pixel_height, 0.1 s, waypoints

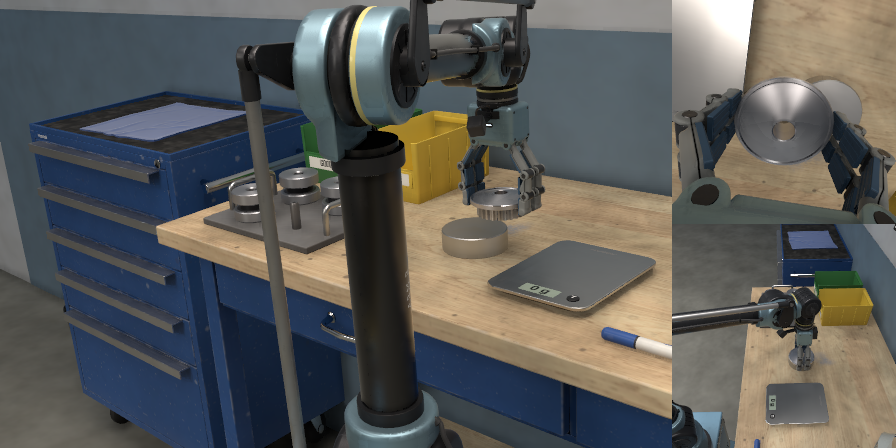R 225 473 1399, 1 100 -1, -70 1 72, 96. Camera 570, -3 33 94, 100 9 0

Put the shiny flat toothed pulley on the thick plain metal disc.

R473210065501500501485
